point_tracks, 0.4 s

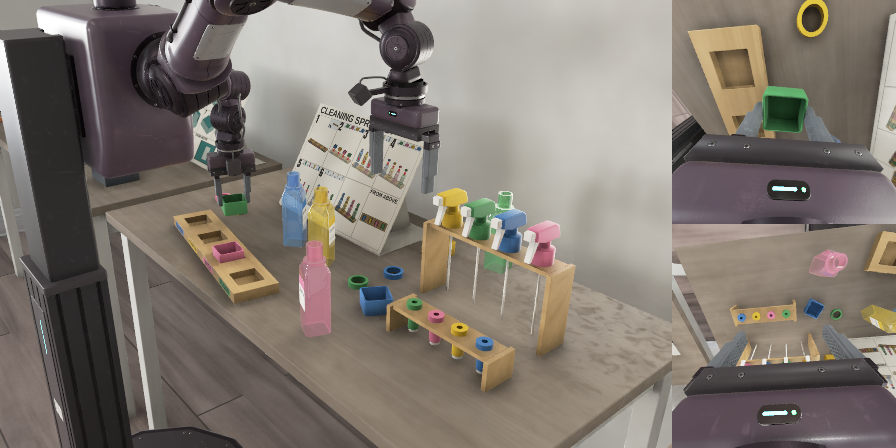R 107 -80 1074, 0 92 40, -62 -31 72, 110. L -256 -62 1637, 0 92 40, 95 -13 29, 57. Base. Camera 679, 0 -92 -40
0: (403.3, 101.9, 1.026)
1: (428.9, 185.1, 1.027)
2: (374.0, 164.6, 1.121)
10: (229.5, 152.1, 1.589)
11: (247.9, 196.3, 1.648)
12: (217.3, 199.9, 1.626)
base: (0.000, 0.000, 0.000)

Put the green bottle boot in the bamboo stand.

0: (402.0, 100.6, 1.029)
1: (427.7, 183.6, 1.029)
2: (372.9, 163.4, 1.123)
10: (228.9, 152.2, 1.592)
11: (246.2, 196.5, 1.650)
12: (217.8, 199.9, 1.629)
base: (-0.016, -0.042, -0.001)
